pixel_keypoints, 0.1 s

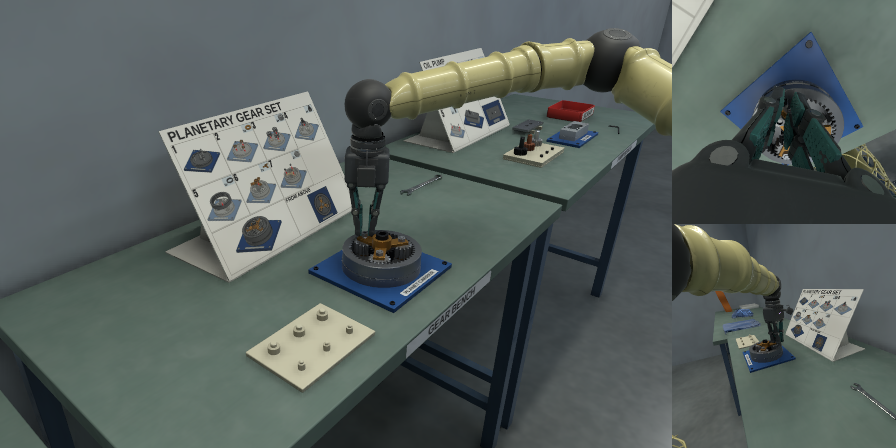R 57 -3 1017, 0 90 44, 100 4 -8, 12. Base. Camera 530, 0 -90 -44

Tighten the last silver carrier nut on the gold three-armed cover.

R534410497528495501537498495 B500500500
